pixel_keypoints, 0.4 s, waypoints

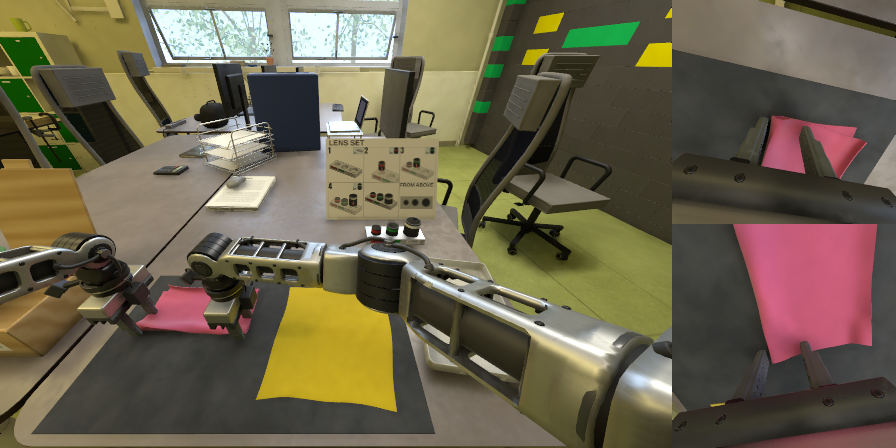R -208 223 512, 0 82 58, 1 -58 82, 42. L -436 217 519, 0 82 58, 1 -58 82, 42. Base. Camera 498, 0 -82 -58

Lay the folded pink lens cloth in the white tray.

R393599509402668516411634502 L280593512317629504301661518 B500500500
